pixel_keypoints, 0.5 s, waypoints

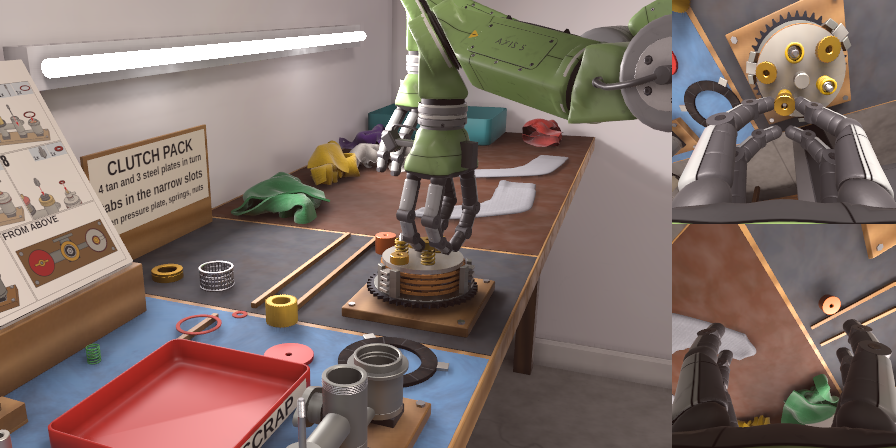R 148 -109 1193, 1 96 29, -81 18 -56, 126, tips 18 -74 147, 18 74 146, -18 74 146, -18 -74 147. L 133 22 895, 2 96 29, 70 -22 68, 18, tips 19 17 146, 18 -17 146, -18 -10 143, -18 9 143. Base. Camera 391, -1 -96 -29

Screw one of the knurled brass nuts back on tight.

R586299500614396500552413500t500500500i500500500m500499501r500500500 L590389495597527477578525514t499483493i500522491m500515493r500486493 B500500499
